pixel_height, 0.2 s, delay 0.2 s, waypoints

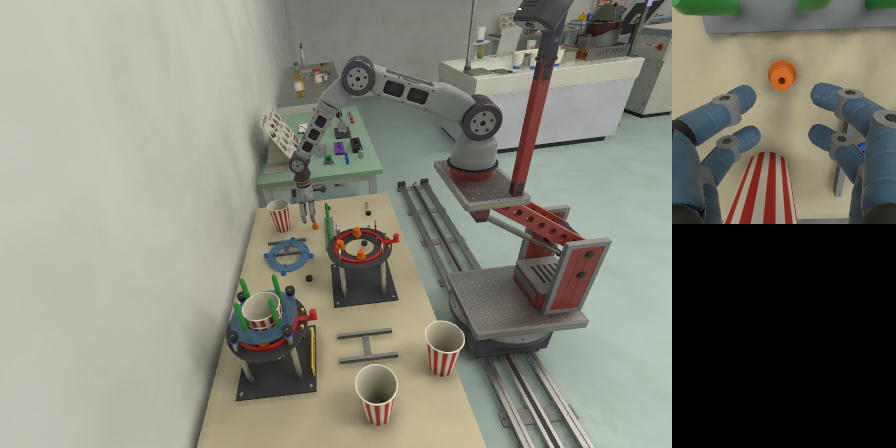R -197 761 1194, -1 100 0, 5 0 -100, 40, tips 18 -28 147, 18 28 147, -18 28 146, -18 -28 146. Base. Camera 830, -6 56 82, 99 11 0

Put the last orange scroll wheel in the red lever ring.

R309221039500500500488t500508500i500493500m500493500r500507500
